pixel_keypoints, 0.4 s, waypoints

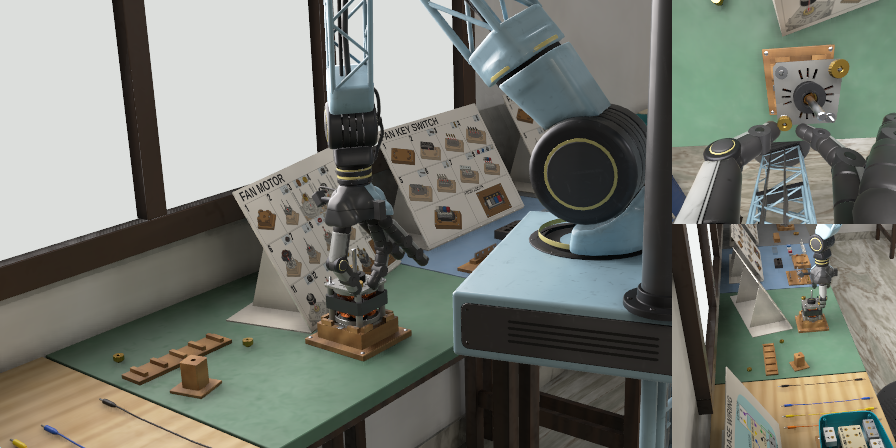R 45 99 1729, 7 96 27, 74 -23 64, 20, tips 0 -17 176, 30 124 157, 0 26 179, -30 124 158. Base. Camera 1524, -6 -96 -29

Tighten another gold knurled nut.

R517482504516583508526577502t500505499i500500500m500497499r500500500 B500500500
